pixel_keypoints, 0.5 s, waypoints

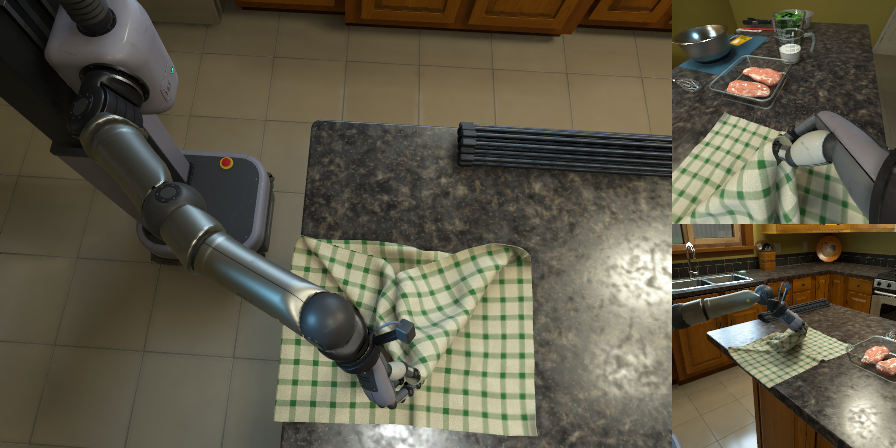R 119 229 695, 72 6 69, -6 100 -2, 0, tips 15 37 104, 18 43 106, 3 44 107, -10 39 102. Camera 1767, 0 -33 -95

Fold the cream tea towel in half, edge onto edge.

R517789588569764577570784573t505538473i497473485m501484491r500501500
